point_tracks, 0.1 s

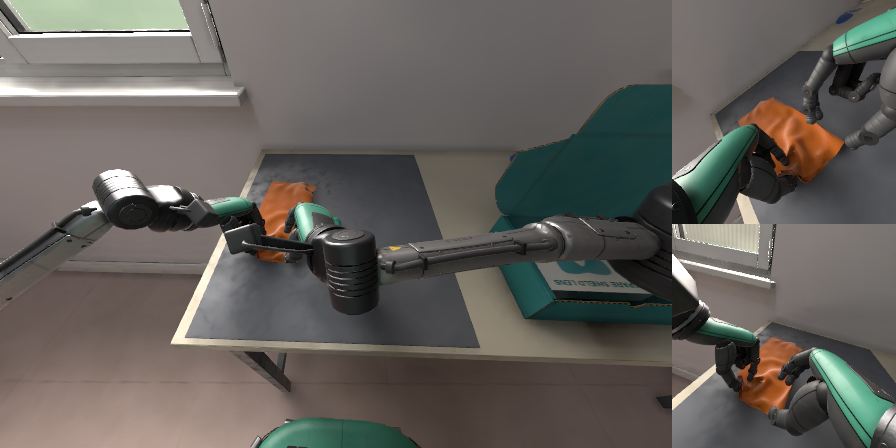R -82 33 424, -45 43 78, 4 -87 50, 39, tips 15 20 124, 23 74 125, 6 74 125, -10 40 66, -22 39 60. L -162 38 478, 22 71 66, -40 69 -61, 6, tips 15 -31 125, 15 -61 126, 7 -43 75, -10 -40 65, -21 -39 60. Base. Head 3 34. Camera 393, -1 -67 -74
0: (315.3, 210.0, 0.330)
1: (287.5, 256.8, 0.409)
2: (291.9, 227.3, 0.439)
3: (0.015, 0.020, 0.124)
4: (0.023, 0.074, 0.125)
5: (0.006, 0.074, 0.125)
6: (-0.010, 0.040, 0.066)
7: (-0.022, 0.039, 0.060)
10: (223.8, 195.1, 0.398)
11: (251.5, 246.7, 0.470)
12: (259.4, 237.2, 0.486)
13: (0.015, -0.031, 0.125)
14: (0.015, -0.061, 0.126)
15: (0.007, -0.043, 0.075)
16: (-0.010, -0.040, 0.065)
17: (-0.021, -0.039, 0.060)
base: (0.000, 0.000, 0.000)
head: (0.058, 0.594)

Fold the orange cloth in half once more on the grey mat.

0: (315.3, 210.0, 0.330)
1: (287.5, 256.8, 0.410)
2: (291.9, 227.3, 0.439)
4: (0.023, 0.073, 0.125)
5: (0.006, 0.073, 0.125)
10: (223.5, 196.7, 0.399)
11: (252.0, 247.0, 0.472)
12: (258.0, 239.7, 0.484)
13: (0.015, -0.037, 0.125)
14: (0.016, -0.055, 0.126)
16: (-0.010, -0.040, 0.066)
head: (0.060, 0.593)
